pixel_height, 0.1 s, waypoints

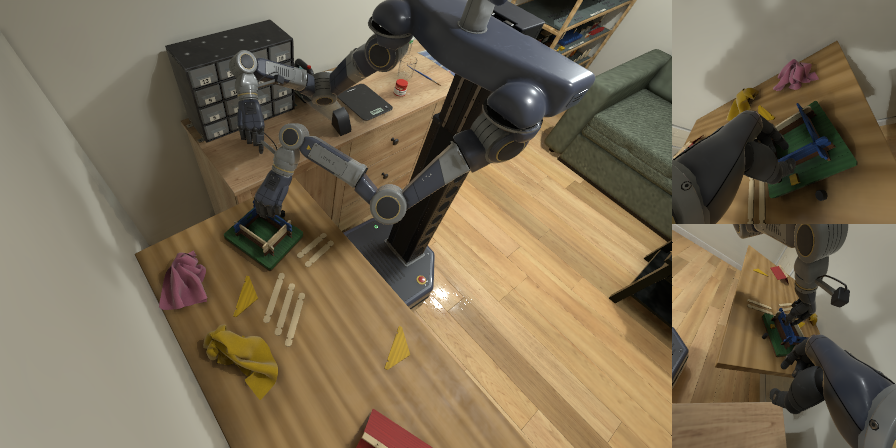R -181 771 836, 4 99 -15, 23 -16 -96, 21, tips 15 22 124, 15 72 126, 6 43 74, -10 40 66, -21 39 60. L -130 813 607, 0 100 0, 51 0 86, 7, tips 15 -31 124, 15 -63 125, 6 -44 74, -10 -40 66, -21 -39 59. Base. Camera 904, 7 82 57, 100 -8 0

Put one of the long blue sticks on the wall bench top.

R259144132500499500499t500500500i500500500m500500500r500500500l500500500 L268211086500500500493t500493500i501507500m500500499r500500499l500500500 B500500500
